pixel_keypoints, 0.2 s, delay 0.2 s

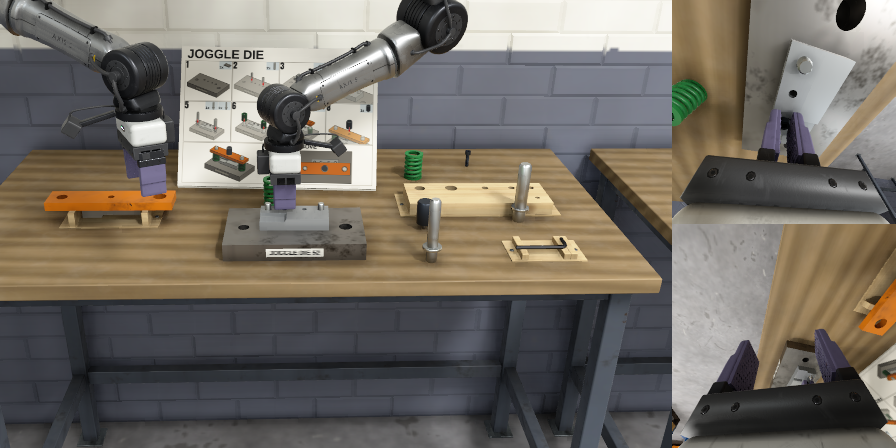R -301 -73 1180, -2 90 45, -49 -40 78, 70. L -94 -44 1358, -2 90 44, 12 44 -89, 12. Base. Camera 636, 2 -90 -44

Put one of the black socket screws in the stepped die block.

R303321500 L447370499444465505452461493 B500500500
